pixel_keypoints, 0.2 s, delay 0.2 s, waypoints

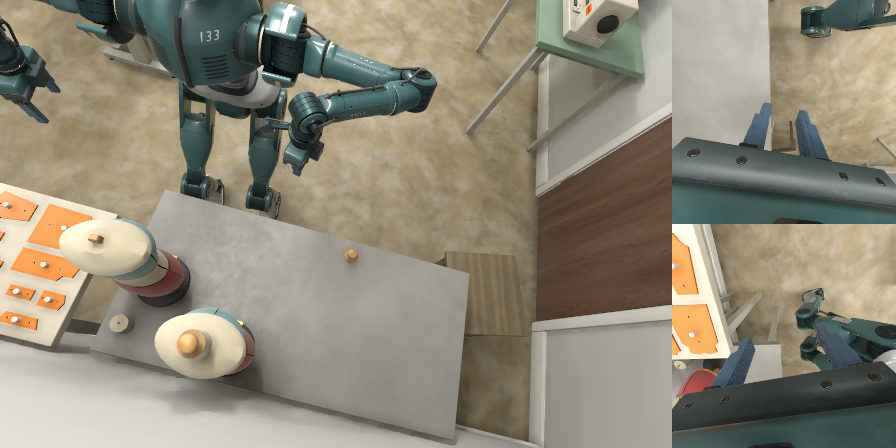R -689 -289 845, -15 34 93, 4 -94 35, 79. L -88 -148 890, -15 34 93, 41 -83 37, 32. Base. Camera 1835, 15 -34 -93

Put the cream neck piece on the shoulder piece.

R177262499206344500219294500 L467370500469399500460423500 B501470645
